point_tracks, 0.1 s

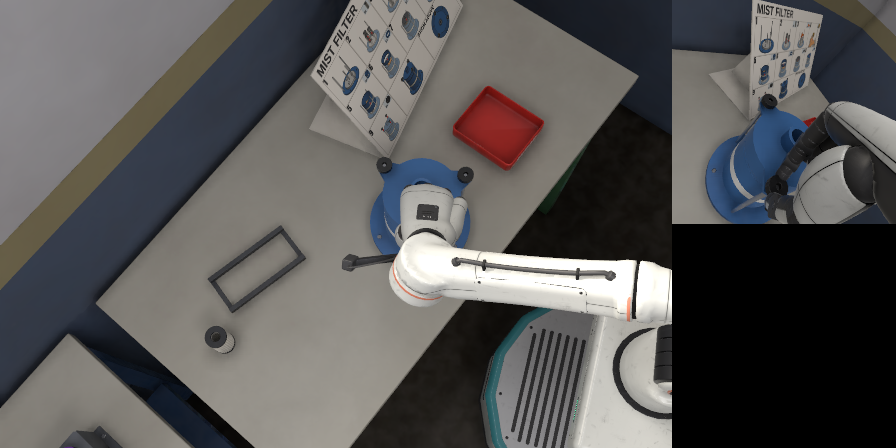R 145 20 1307, 10 32 94, 13 -94 31, 7, tips 22 46 176, 22 85 177, 9 64 89, -15 61 79, -31 59 72. Camera 2308, -9 -31 -95
0: (415.9, 211.7, 1.194)
1: (414.6, 240.8, 1.303)
2: (416.0, 226.8, 1.311)
3: (0.022, 0.046, 0.176)
4: (0.022, 0.085, 0.177)
5: (0.009, 0.064, 0.089)
6: (-0.015, 0.061, 0.079)
7: (-0.031, 0.059, 0.072)

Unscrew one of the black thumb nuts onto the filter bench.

0: (416.9, 212.2, 1.192)
1: (415.9, 239.2, 1.302)
2: (415.1, 228.7, 1.309)
3: (0.022, 0.053, 0.174)
4: (0.023, 0.077, 0.175)
6: (-0.014, 0.061, 0.079)
7: (-0.030, 0.059, 0.072)
